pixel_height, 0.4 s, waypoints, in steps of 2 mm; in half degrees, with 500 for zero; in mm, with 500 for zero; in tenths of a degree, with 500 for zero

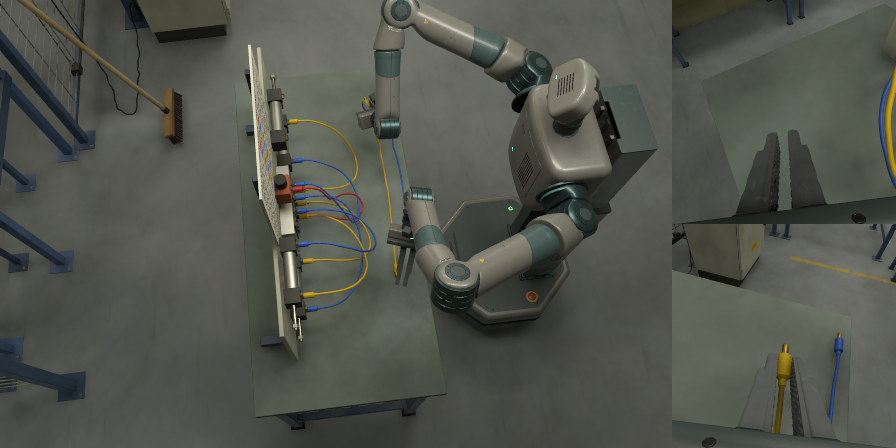R 43 1759 1162, -21 63 74, 96 0 27, 14. L 129 1706 515, -17 72 -67, -97 0 24, 10. Base. Camera 2715, -4 93 38, 100 4 0

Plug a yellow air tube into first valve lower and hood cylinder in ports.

R367105467498502499486 L395255485499470500497 B500500500
